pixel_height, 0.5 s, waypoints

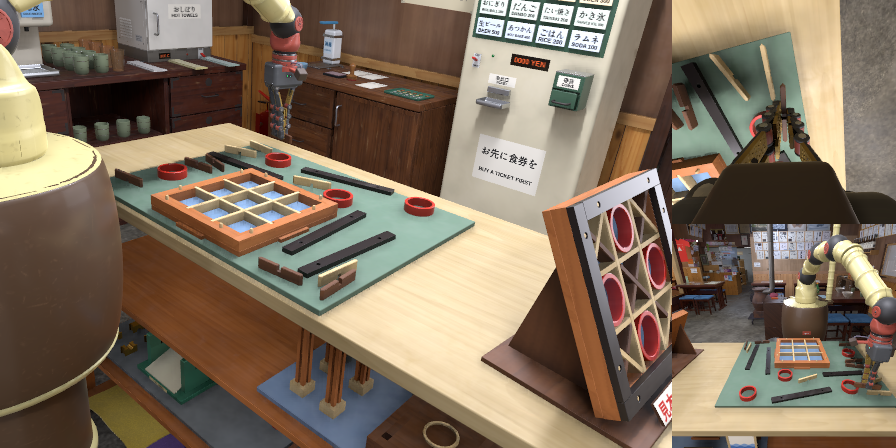R -112 422 1482, 0 100 1, 78 -1 63, 7. Base. Camera 507, 4 42 91, 100 -8 0

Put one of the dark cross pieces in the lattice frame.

R259149092499549501493 B500500500
